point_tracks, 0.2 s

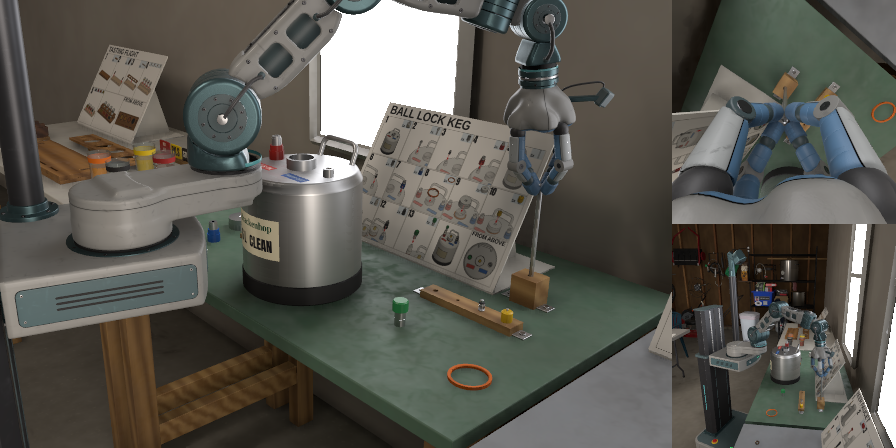R 331 -67 1185, 11 93 35, -86 27 -44, 8, tips 0 -14 157, 15 0 157, 0 13 158, -13 0 157. Base. Camera 554, 1 -94 -34
0: (537.8, 108.7, 1.142)
1: (545.2, 179.4, 1.191)
2: (532.4, 183.6, 1.179)
3: (0.000, -0.014, 0.157)
4: (0.015, 0.000, 0.157)
5: (0.000, 0.013, 0.158)
6: (-0.013, 0.000, 0.157)
base: (0.000, 0.000, 0.000)

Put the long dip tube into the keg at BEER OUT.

0: (537.8, 108.8, 1.142)
1: (543.4, 180.0, 1.189)
2: (534.3, 183.1, 1.180)
3: (0.000, -0.002, 0.151)
4: (-0.001, 0.000, 0.148)
5: (0.000, -0.005, 0.148)
6: (0.001, 0.000, 0.149)
